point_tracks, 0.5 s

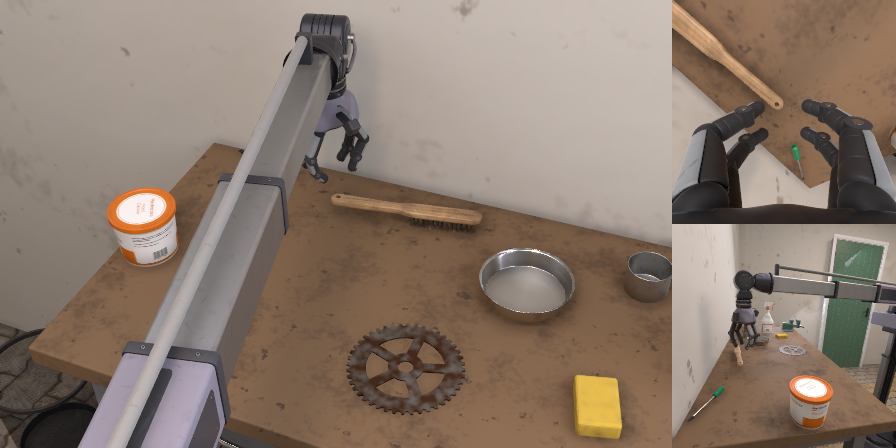R -6 -102 1597, 4 76 64, -86 35 -36, 40, tips 18 -28 146, 18 28 147, -18 28 147, -18 -28 147. Camera 1072, -4 -76 -64
0: (328.0, 104.7, 1.519)
1: (346.3, 158.0, 1.607)
2: (316.3, 169.5, 1.586)
3: (0.018, -0.028, 0.146)
4: (0.018, 0.028, 0.147)
5: (-0.018, 0.028, 0.147)
6: (-0.018, -0.028, 0.147)

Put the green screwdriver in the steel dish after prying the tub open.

0: (286.3, 87.8, 1.565)
1: (304.9, 139.3, 1.656)
2: (278.3, 153.0, 1.628)
